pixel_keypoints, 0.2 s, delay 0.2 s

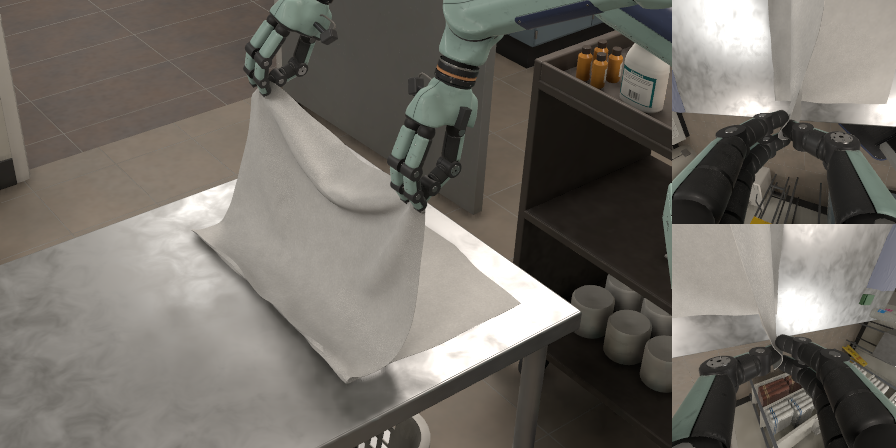R -127 -247 1936, -53 77 36, -67 -12 -73, 0, tips 0 -14 174, 15 -2 176, -15 1 177. L 118 -45 1651, -27 89 37, 77 -3 64, 0, tips 0 9 176, 15 -3 178, -15 -2 178. Camera 1191, 0 -82 -57

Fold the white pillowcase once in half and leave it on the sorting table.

R462200500430288500422284500t500518491i500488493m500484492 L603342500584453500574454500t500477487i500519490m500518491
